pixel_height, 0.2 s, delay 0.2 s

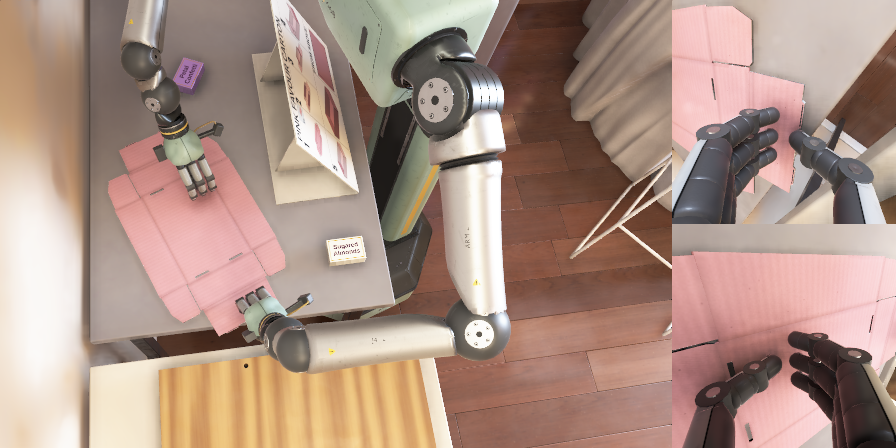R -204 1263 613, 26 86 -44, 45 -51 -74, 6, tips 0 -11 142, 23 13 146, 0 13 146, -23 13 146. L -64 1263 331, -28 86 44, 45 52 -73, 10, tips 0 14 144, 23 -13 147, 0 -13 147, -23 -13 147. Base. Camera 1285, 8 92 39, 100 -8 0

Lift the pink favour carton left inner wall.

R198187013501500500526t500474508i500500500m500500500r500500500 L253306018501501500504t500503502i500500500m500500500r500500500
